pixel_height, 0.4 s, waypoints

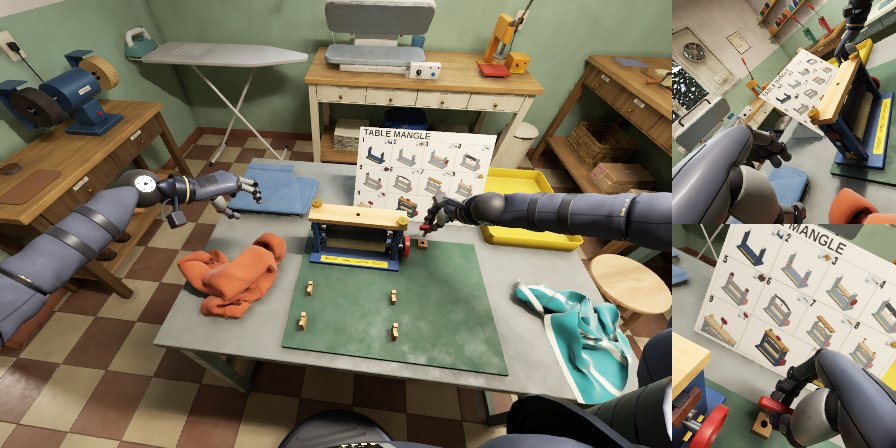R 275 594 510, -27 96 3, 11 0 99, 8, tips 15 33 124, 23 55 126, 7 56 125, -10 40 59, -21 39 54. L -227 481 475, 29 93 24, -74 37 -57, 49, tips 15 -15 125, 24 -79 126, 6 -79 125, -10 -40 66, -21 -39 59. Base. Camera 708, 0 76 66, 100 0 0

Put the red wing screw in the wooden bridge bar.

R424198202499501501492t502518494i498490496m499491495r500500499l500501499 L245206227500500500501t500500500i500500500m500500500r500500499l499500499 B500500499
